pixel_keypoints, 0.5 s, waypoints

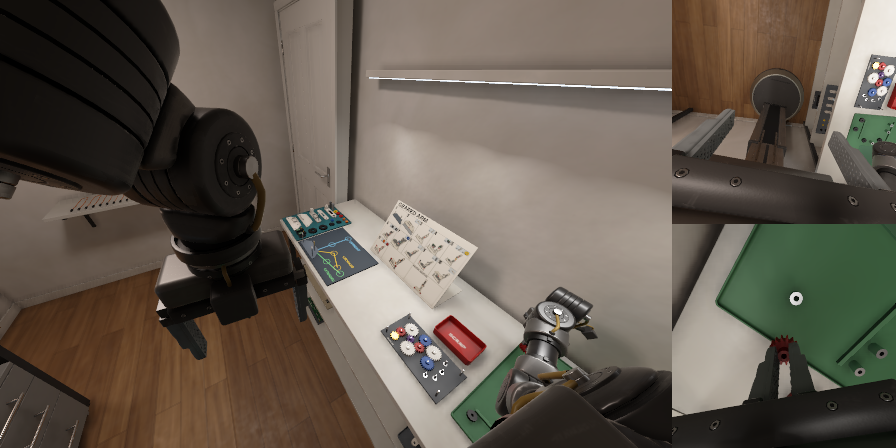R 615 388 714, 1 82 57, -17 56 -81, 13. L -102 127 278, 0 83 56, 92 -22 32, 110. Base. Head -23 34. Camera 799, 0 -82 -57

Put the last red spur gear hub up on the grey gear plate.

R650665456635692453637701466 L390543498467625499358682499 B500500500
